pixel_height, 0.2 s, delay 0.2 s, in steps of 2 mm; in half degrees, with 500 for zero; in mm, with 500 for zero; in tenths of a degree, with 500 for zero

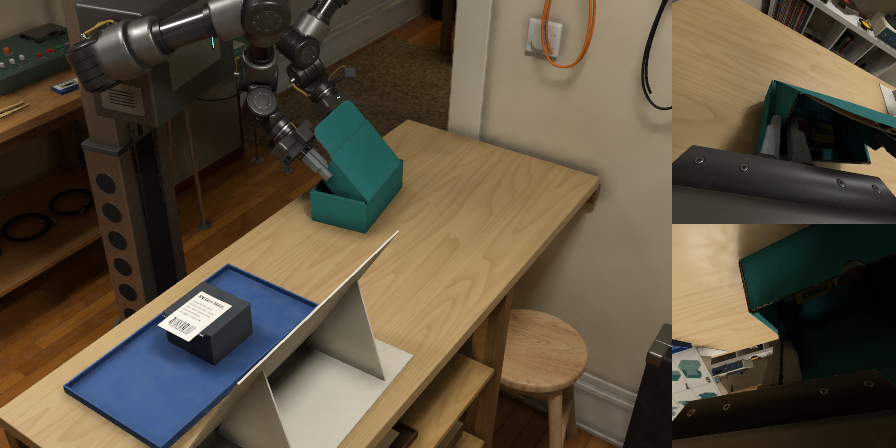R -31 904 1531, 71 60 -37, 52 -10 85, 2. L 44 909 1702, 61 62 -50, -51 -18 -84, 11. Base. Camera 1879, -1 56 83, 100 1 0

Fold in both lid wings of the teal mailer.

R325174484497500494498 L357140481498501495511 B500500500
